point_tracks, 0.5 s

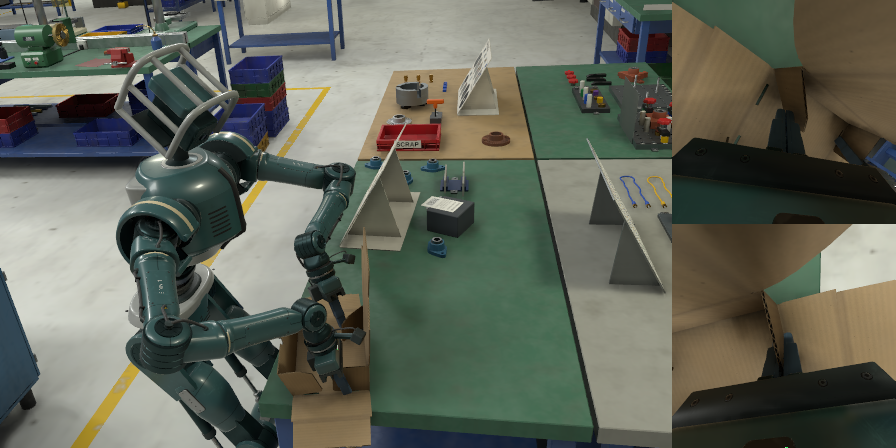R 22 359 1413, 38 82 43, 0 46 -89, 2. L 15 241 1577, 37 91 15, 28 4 -96, 0. Base. Camera 986, -8 -88 -46
0: (323.7, 345.6, 1.362)
1: (344.7, 382.5, 1.423)
2: (344.8, 389.5, 1.403)
10: (322.8, 276.9, 1.558)
11: (342.4, 321.8, 1.567)
12: (340.0, 320.2, 1.586)
base: (0.000, 0.000, 0.000)

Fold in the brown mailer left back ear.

0: (324.1, 348.8, 1.365)
1: (345.0, 385.9, 1.425)
2: (345.0, 392.1, 1.407)
10: (324.3, 281.0, 1.540)
11: (346.1, 325.2, 1.552)
12: (343.9, 322.3, 1.576)
